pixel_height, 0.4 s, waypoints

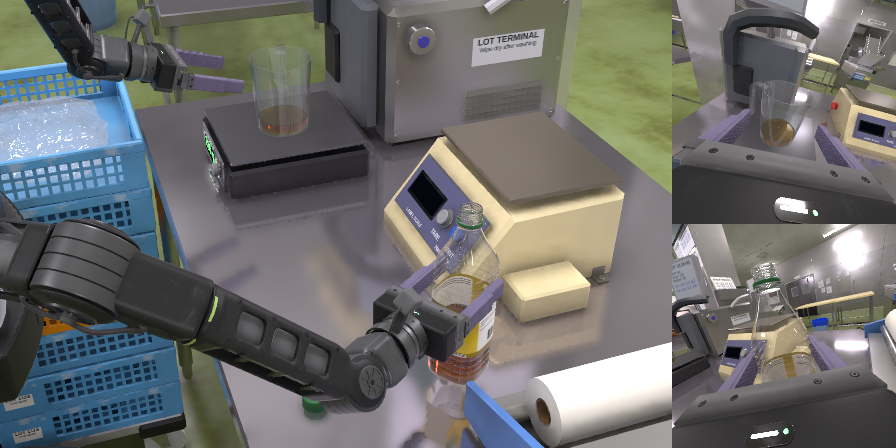R 170 737 990, 62 -1 79, 79 0 -62, 79. L -214 685 1569, 87 31 38, 40 0 -92, 110. Camera 895, -1 55 84, 100 1 0

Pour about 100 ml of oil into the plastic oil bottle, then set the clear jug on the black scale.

R466277157500500500497 L225070216500500500500
